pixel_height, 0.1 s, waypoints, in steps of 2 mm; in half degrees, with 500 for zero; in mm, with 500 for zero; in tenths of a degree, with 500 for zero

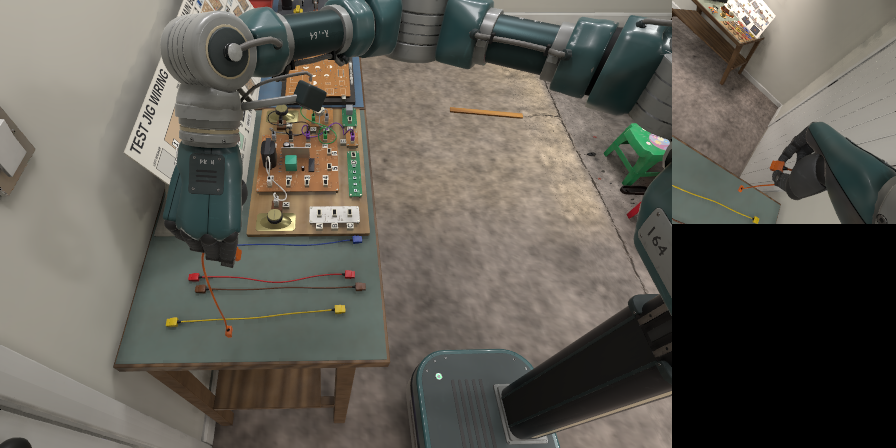R -124 422 255, -11 99 0, 2 0 -100, 3, tips 15 34 124, 16 60 125, 7 45 63, -10 43 56, -22 42 51. Base. Camera 1550, 1 82 57, 100 -1 0

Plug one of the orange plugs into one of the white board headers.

R229248564500500499497t501513496i502487496m500500500r500500500l501499500 B500500500
